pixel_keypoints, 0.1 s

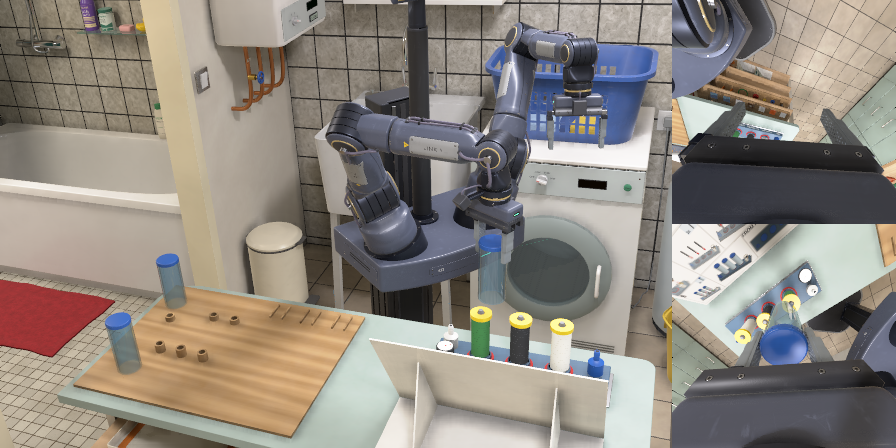R 322 56 1588, 7 88 47, -62 -33 71, 57. L 598 -200 1927, 5 96 28, 99 -1 -14, 110. Base. Camera 1125, -8 -88 -47

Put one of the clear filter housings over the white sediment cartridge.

R677459488690546491661531484 B500500500
